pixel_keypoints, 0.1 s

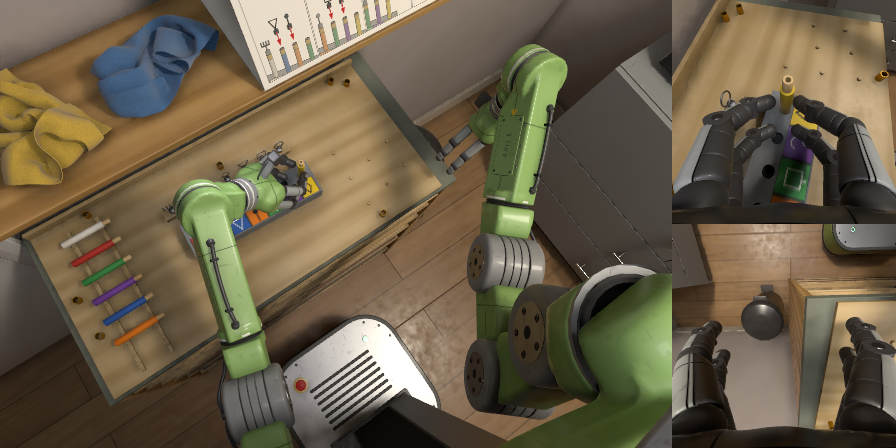R 295 -169 925, -8 27 96, -83 52 -22, 126, tips 18 -74 147, 18 74 147, -18 74 147, -18 -74 147. L -89 -96 873, 46 -29 84, 70 70 -14, 17, tips 18 16 146, 18 -17 146, -18 -16 147, -18 16 147. Base. Camera 894, 8 -27 -96

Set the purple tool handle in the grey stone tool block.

R659340500660358500609407500 L410459476450449485439434484t500500500i500500500m500499500r500501500 B500500500
